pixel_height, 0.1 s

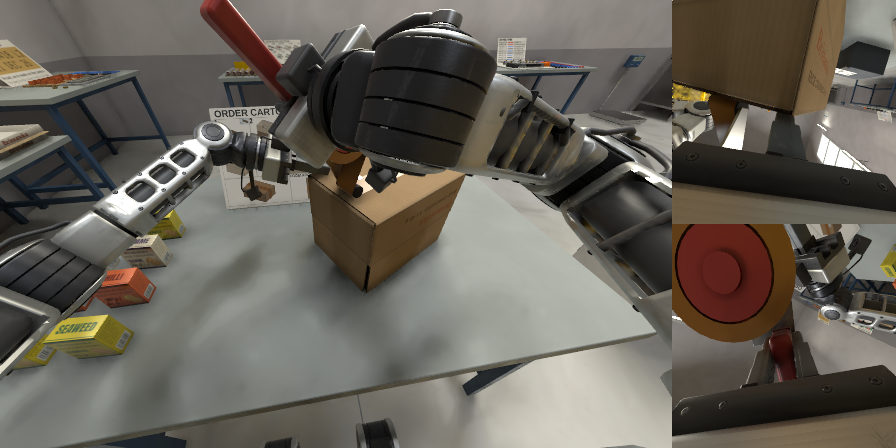R -55 72 318, -49 16 86, -60 65 -47, 22. L -26 231 435, 94 32 16, -16 -1 99, 0. Base. Head -8 42. Camera 453, 0 67 74, 100 0 0

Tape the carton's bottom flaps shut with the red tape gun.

R265110373505500493490 L323172212498500503500 B500500500
